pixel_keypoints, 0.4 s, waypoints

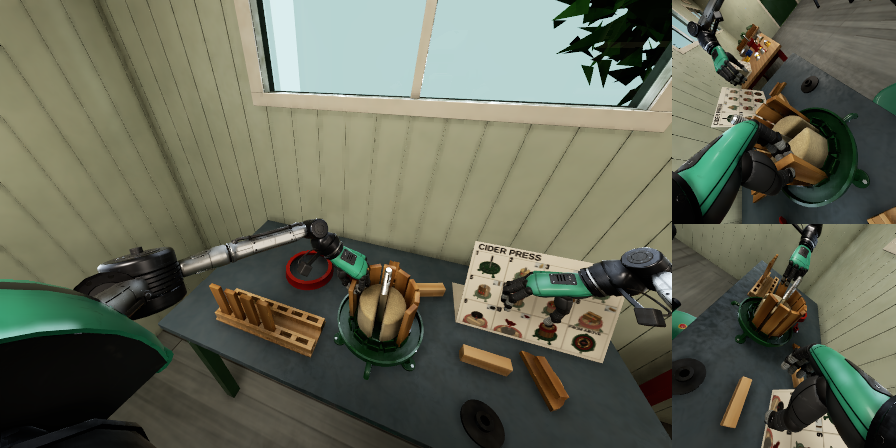R 466 216 555, 0 81 59, -86 -30 41, 65, tips 15 6 124, 21 87 126, 4 87 126, -13 87 122, -27 89 109. L 51 183 660, 7 73 68, -94 -18 30, 8, tips 15 -33 124, 24 -56 125, 6 -57 125, -11 -43 55, -22 -42 51. Base. Camera 771, 0 -81 -58

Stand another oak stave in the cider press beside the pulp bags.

R717582500709642503671620497t500500500m500500500r500501500l500500500 L517550522514589511520592516t501479492i497511495m499510495r500500500l500500500
